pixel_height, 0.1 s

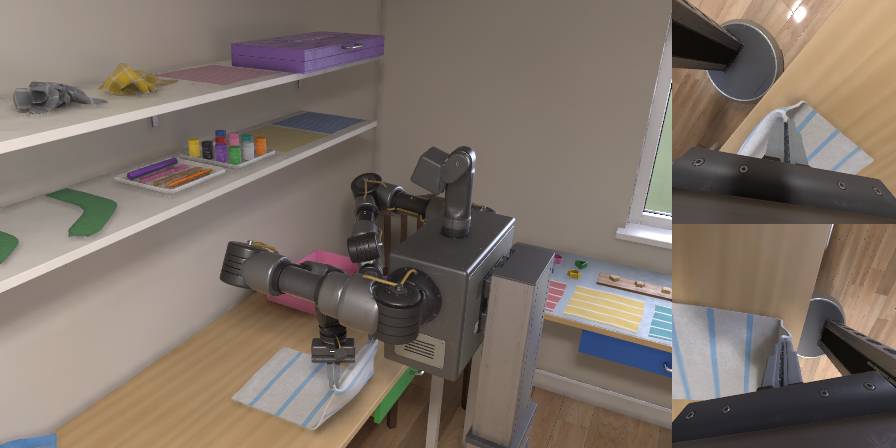R 125 997 1552, 7 100 -1, 99 -7 -9, 2. L 11 998 1323, 3 100 -7, -100 3 3, 3. Base. Camera 1152, 1 38 92, 100 -2 0

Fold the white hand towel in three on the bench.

R375336151501500497498 L337383155498500499498 B500500500
